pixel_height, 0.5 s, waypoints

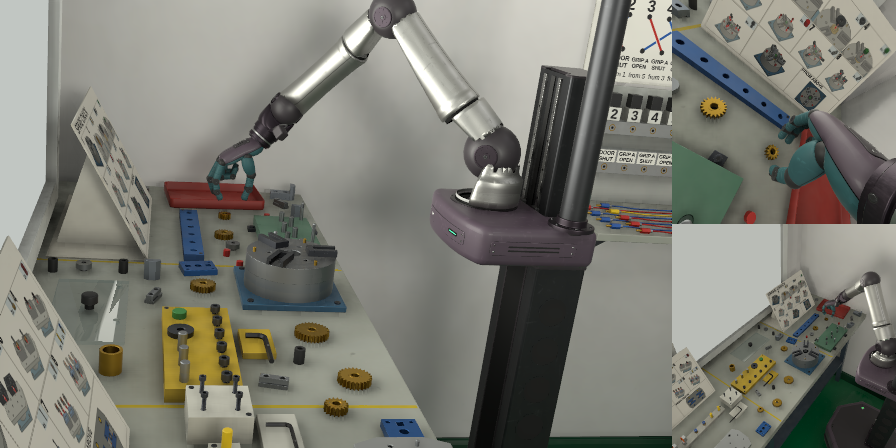R -177 570 1969, 1 100 0, -98 1 -21, 43, tips 15 18 125, 23 76 125, 7 76 125, -10 41 66, -21 39 59. Base. Camera 631, 3 30 95, 99 -11 0

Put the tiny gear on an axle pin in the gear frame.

R225205032501501501501t500501500i500500500m500499500r500500500l499500500
